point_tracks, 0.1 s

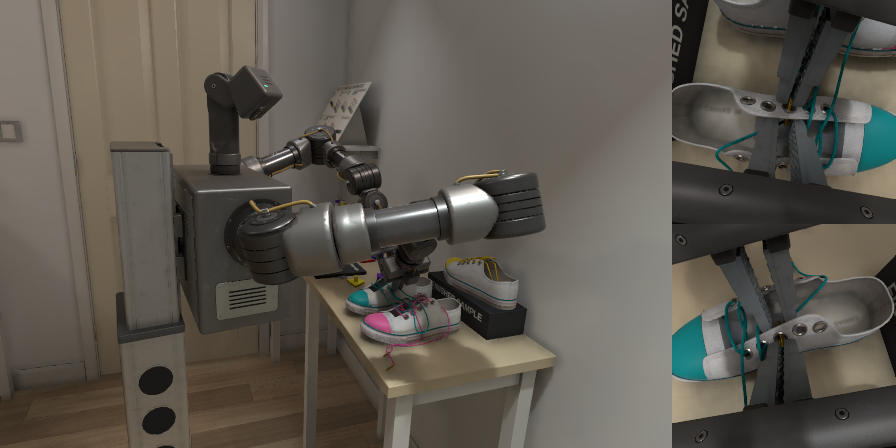R 162 160 1118, -9 61 79, 94 -22 27, 3. L 149 151 1154, 25 97 -8, -94 22 -27, 12. Base. Camera 507, 4 -97 -25
0: (406.5, 259.3, 1.023)
1: (392.6, 285.1, 1.115)
2: (400.6, 282.9, 1.121)
10: (378.8, 235.7, 1.164)
11: (384.7, 280.0, 1.149)
12: (395.5, 277.0, 1.158)
base: (0.000, 0.000, 0.000)

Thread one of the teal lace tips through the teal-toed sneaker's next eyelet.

0: (406.4, 259.3, 1.023)
1: (389.9, 285.9, 1.113)
2: (403.1, 282.2, 1.123)
10: (378.8, 235.7, 1.164)
11: (386.7, 279.4, 1.151)
12: (393.5, 277.5, 1.157)
